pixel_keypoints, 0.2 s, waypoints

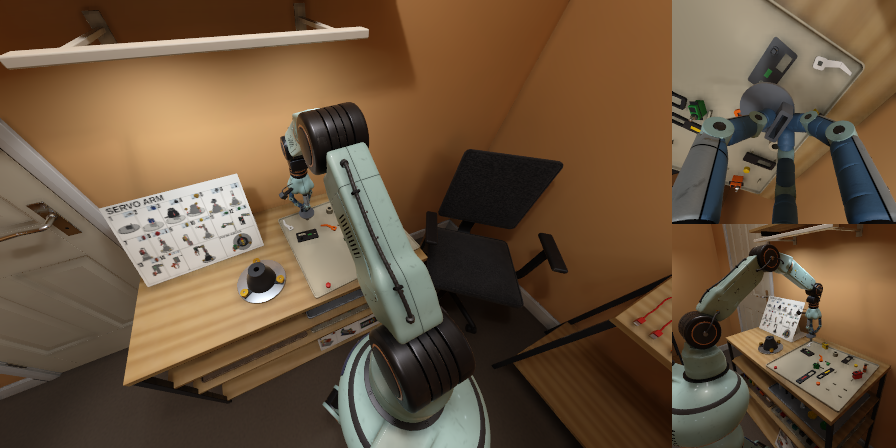R -126 -72 881, 1 67 74, -45 -66 60, 9, tips 0 -18 147, 8 6 145, -7 7 145. Base. Head -48 48. Camera 1553, 0 -67 -74

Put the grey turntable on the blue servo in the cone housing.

R453443460460483466458479459t500510495i494494496m506493496
